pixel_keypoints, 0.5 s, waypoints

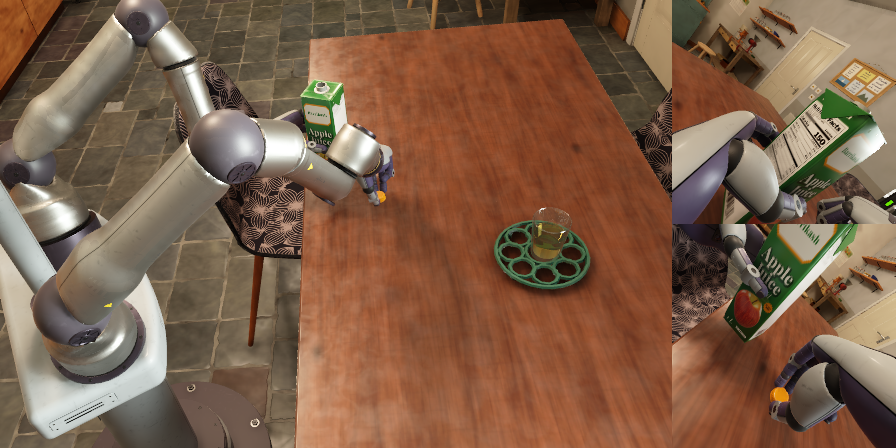R 85 -64 1276, 23 68 70, 17 -73 66, 18, tips 17 33 137, 24 68 138, 5 68 137, -11 27 72. L -16 -189 1325, 92 32 -23, -39 67 -63, 62, tips 16 -9 137, 26 -88 138, 6 -88 138, -15 -89 134. Camera 1697, -8 -71 -70

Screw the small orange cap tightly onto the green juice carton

R517354460535430462537419454t502523492i499486495m500490495r500500500 L442344499485381503497354496t506462493i498520497m500511498r500506499
